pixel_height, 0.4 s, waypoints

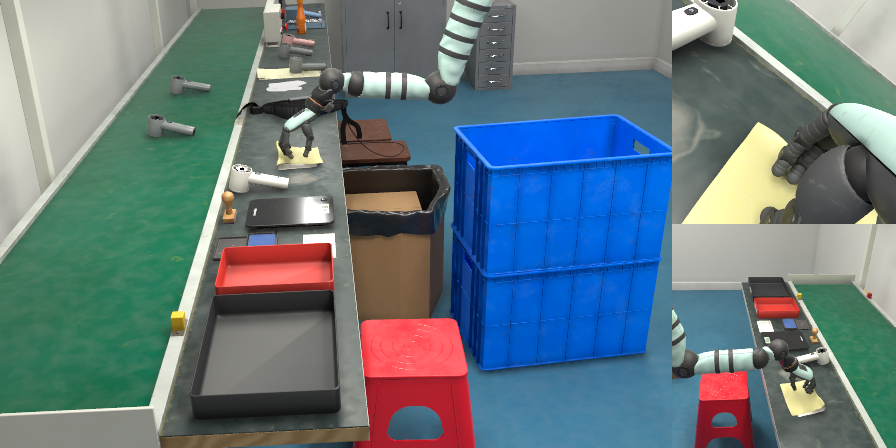R -142 762 2167, 1 100 -6, -99 0 -13, 29, tips 15 26 124, 22 69 125, 5 71 125, -13 70 122, -33 70 110. Base. Camera 792, -2 42 91, 100 4 0

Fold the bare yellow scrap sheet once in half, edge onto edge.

R294159013500500499501t500498500i500500500m500499500r500500500l500500500 B500500500
